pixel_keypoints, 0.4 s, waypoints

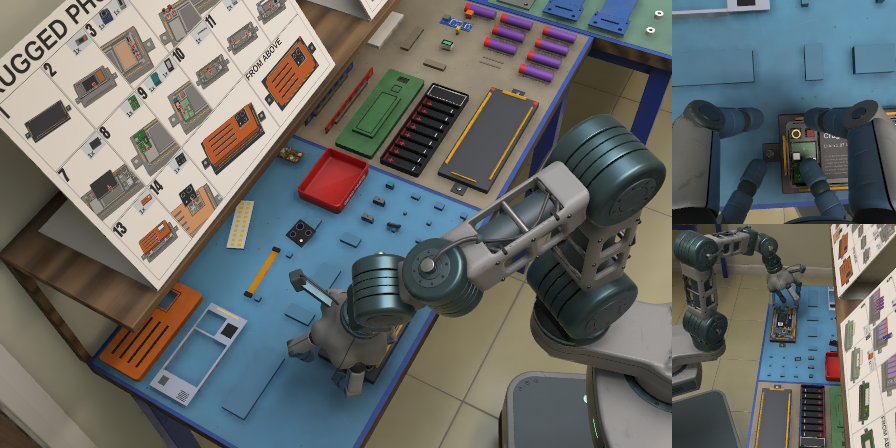R 0 184 1124, -20 41 89, 96 -8 26, 59, tips 0 -40 158, 40 0 157, 0 37 156, -40 0 158. Base. Camera 1061, -8 -58 -81

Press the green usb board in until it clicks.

R521644500473686499530674501t500500500i500500500m500507502r500500500 B500500500
